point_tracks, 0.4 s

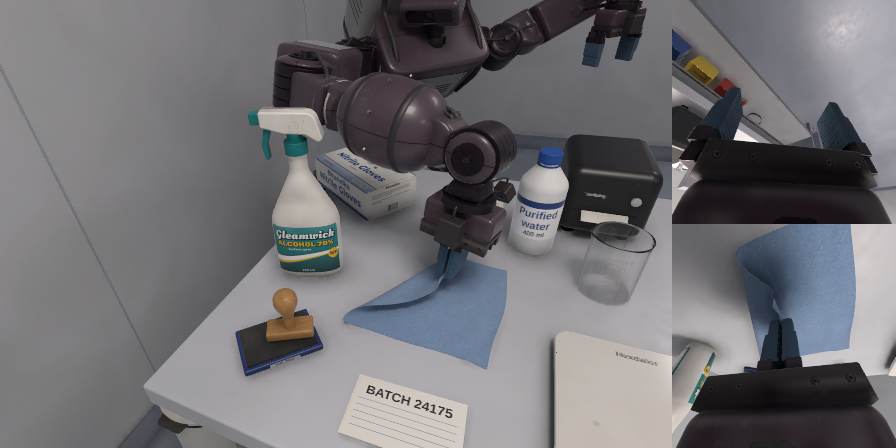R 167 61 576, -6 86 51, 76 37 -53, 2. L 648 -397 939, 7 83 55, 93 -25 26, 94. Camera 422, -7 -83 -55
0: (468.8, 190.4, 0.515)
1: (442.4, 261.2, 0.582)
2: (456.4, 267.7, 0.570)
10: (623.6, -1.2, 0.873)
11: (624.8, 53.2, 0.953)
12: (588.7, 59.9, 0.924)

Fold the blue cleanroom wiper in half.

0: (480.9, 185.7, 0.511)
1: (456.4, 258.3, 0.577)
2: (474.3, 261.8, 0.570)
10: (623.6, -1.0, 0.873)
11: (624.7, 53.4, 0.953)
12: (588.6, 60.1, 0.924)
